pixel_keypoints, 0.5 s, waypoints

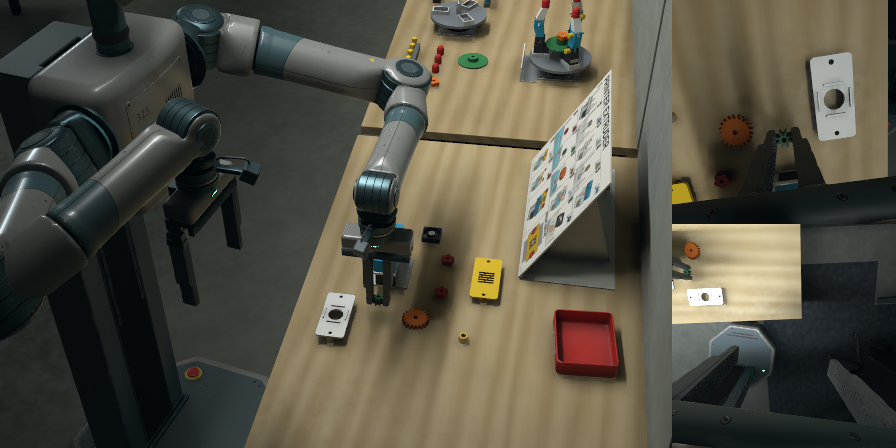R -190 68 1476, 5 78 63, -40 59 -70, 128. L 83 144 1871, 4 77 63, -97 -11 20, 22. Base. Camera 1333, -5 -78 -63

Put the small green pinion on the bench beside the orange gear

R367473500 L540557511534622509548625511 B500500500
